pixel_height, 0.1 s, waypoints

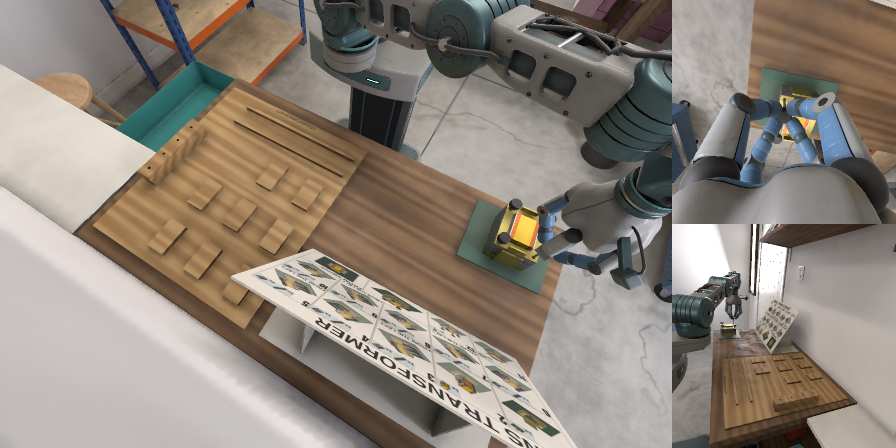R 368 492 190, 0 100 0, -47 0 88, 15, tips 0 -17 157, 18 0 157, 0 17 157, -16 0 157. Base. Camera 617, 1 91 42, 100 -1 0

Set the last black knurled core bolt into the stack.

R552244125500500500485t500513494i477499486m500477487r524499485 B500500501
